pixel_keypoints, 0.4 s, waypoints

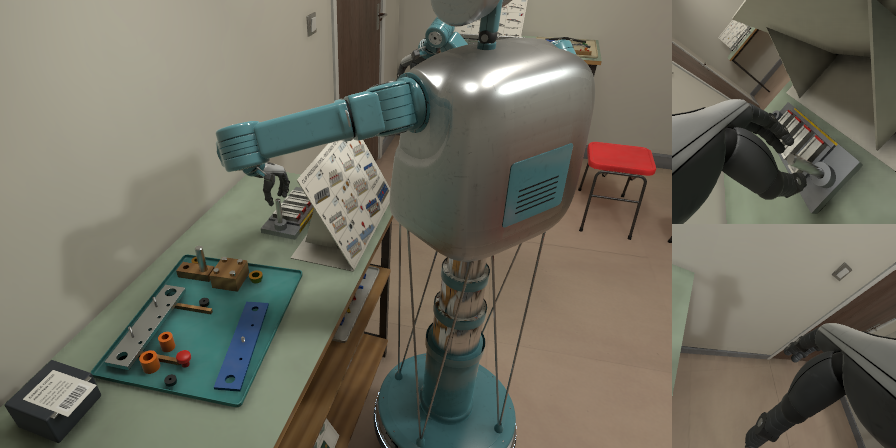R 238 -435 1624, 3 82 57, -50 -48 72, 96, tips 15 -12 123, 21 106 124, 4 106 125. L -174 -78 1476, 4 80 60, -49 54 -69, 38, tips 15 -21 124, 24 -73 125, 7 -74 125. Base. Camera 898, -3 -82 -57

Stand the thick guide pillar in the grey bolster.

R574241500583305500562290500 L409419455414484451419464462t500500500i500500500m499500500 B500499500
